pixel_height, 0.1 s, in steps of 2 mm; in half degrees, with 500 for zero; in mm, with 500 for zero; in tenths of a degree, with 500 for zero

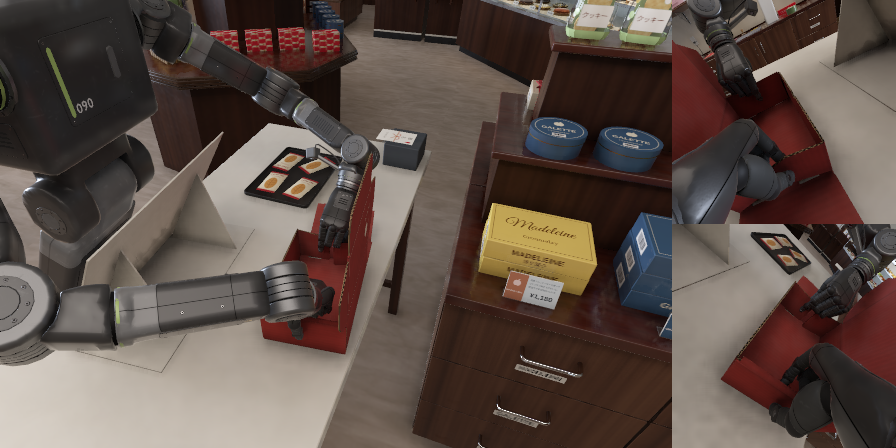R -59 618 480, 0 100 -3, 21 3 98, 10, tips 15 28 124, 17 60 122, 7 45 60, -10 43 56, -22 42 51. L -27 622 706, -25 97 -5, 19 10 98, 0, tips 14 -40 124, 16 -53 126, 6 -45 63, -11 -41 63, -19 -39 54. Base. Camera 1470, 0 62 78, 100 -1 0

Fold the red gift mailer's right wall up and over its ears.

R301321431504500500513t500495500i498517503m499499510r500499504l500499503 L321246420502500502500t501488496i502513495m500500500r501500499l500499500 B500500500
